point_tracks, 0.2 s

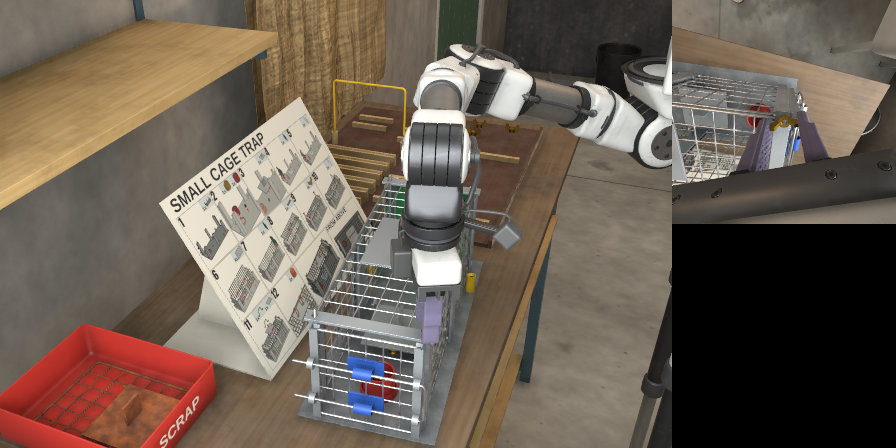R 111 119 879, 3 86 51, 6 51 -86, 31. Base. Camera 732, -2 -86 -51
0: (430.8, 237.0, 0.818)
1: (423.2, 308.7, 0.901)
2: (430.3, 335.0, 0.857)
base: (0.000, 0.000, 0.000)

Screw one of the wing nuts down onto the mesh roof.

0: (429.8, 237.2, 0.818)
1: (424.8, 316.6, 0.887)
2: (426.6, 327.0, 0.870)
